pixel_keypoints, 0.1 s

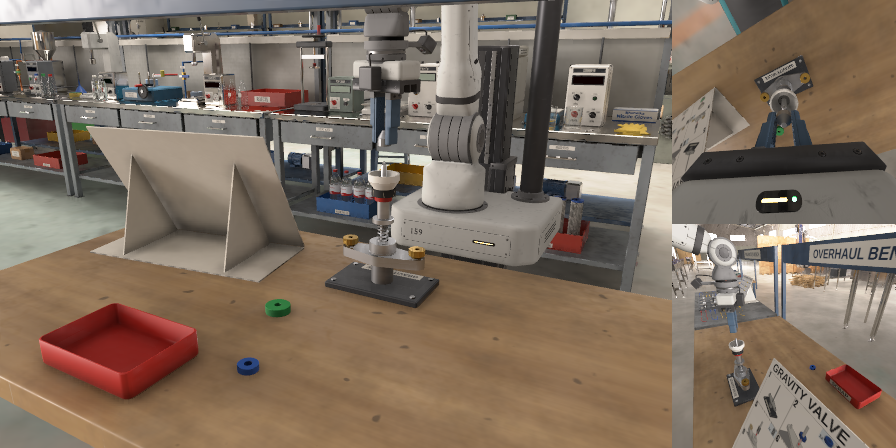R 81 -147 910, 1 95 32, 63 24 -74, 20. Base. Camera 420, -1 -95 -31

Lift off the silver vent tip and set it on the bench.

R554258481545370480559374483 B500500500
